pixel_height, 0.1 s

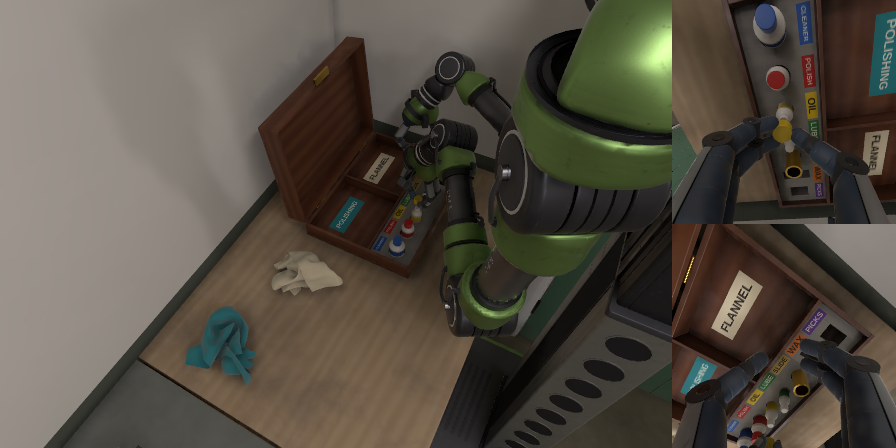R 183 863 923, 1 100 0, 98 0 18, 34, tips 0 -26 145, 12 25 146, -12 25 147. L 171 869 751, 5 100 -1, -71 4 70, 10, tips 0 15 145, 12 -14 146, -12 -11 146. Base. Camera 983, -3 79 61, 100 3 0

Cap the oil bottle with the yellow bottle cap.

R415146119500500500501t500501500i500500500m500500500 L417196113500500500490t500491497i500510496m500506498
